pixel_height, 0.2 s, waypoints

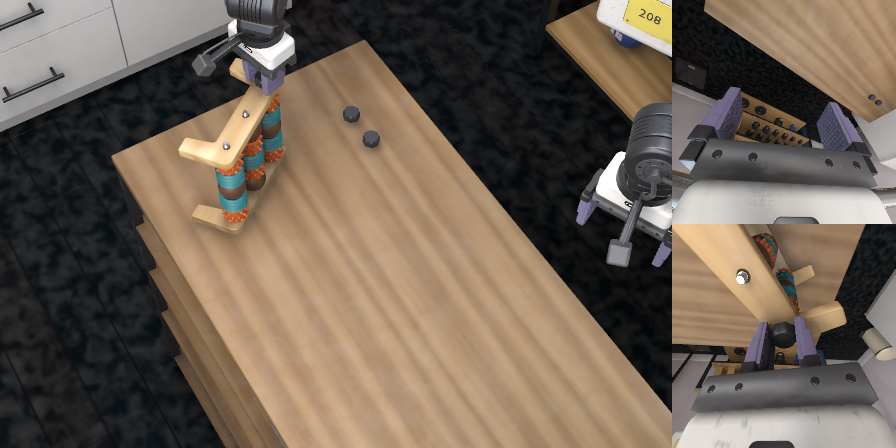R -110 1297 1090, 0 100 0, -72 0 70, 28. L 360 1132 707, 0 100 0, -81 0 58, 94. Camera 1516, 0 85 53, 100 0 0

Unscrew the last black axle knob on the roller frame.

R264077219500500500513 L625229385500500500500
